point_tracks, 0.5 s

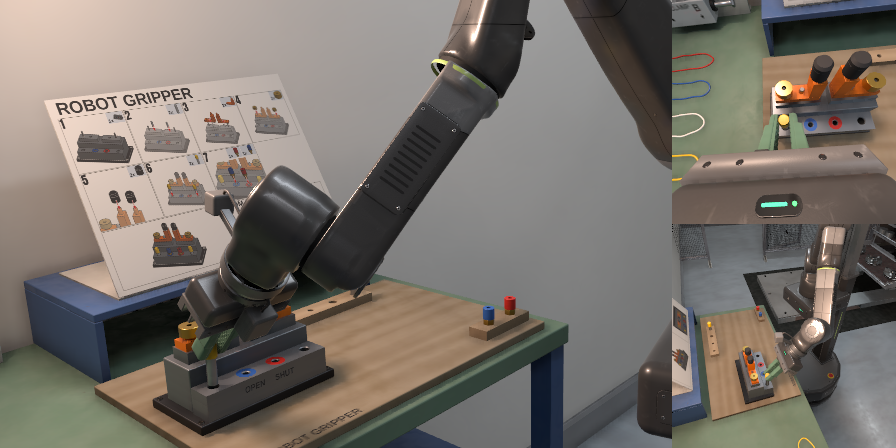R -138 133 891, -40 63 66, 73 -21 65, 14. Base. Camera 1308, -6 -97 -25
0: (246.3, 280.3, 0.812)
1: (197.6, 347.8, 0.880)
2: (223.4, 338.3, 0.903)
base: (0.000, 0.000, 0.000)

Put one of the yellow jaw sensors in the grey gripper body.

0: (248.0, 296.5, 0.817)
1: (204.9, 360.3, 0.890)
2: (219.7, 354.6, 0.903)
